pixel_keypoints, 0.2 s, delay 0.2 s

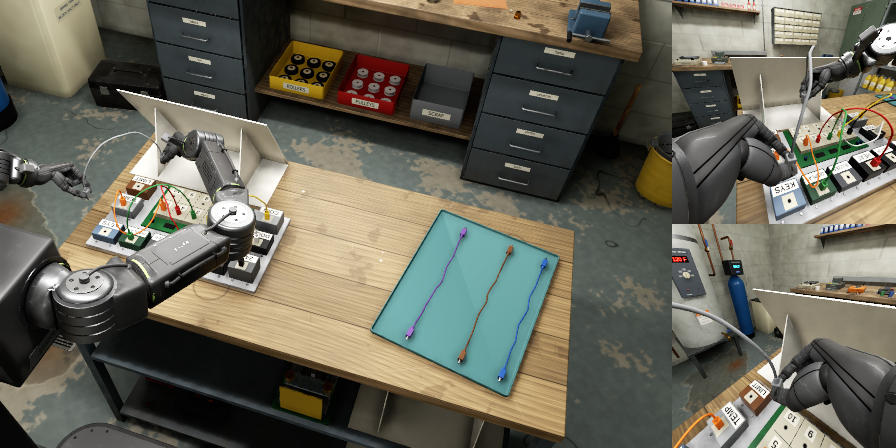R -438 -170 1518, -70 50 51, -5 -74 67, 1, tips 13 30 104, 14 49 105, 6 38 53, -8 36 47, -19 35 43. L -602 -77 1426, 61 67 44, -30 70 -65, 1, tips 12 -30 105, 13 -49 106, 6 -38 53, -8 -36 47, -18 -35 43. Base. Camera 1214, 5 -67 -74

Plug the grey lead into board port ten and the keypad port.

R357364507330406509330401506t501510496i502489496m500500501r499500501l501500500 L212404506250459508253454505t502487496i502513495m500500501r500500500l501501501 B500500500
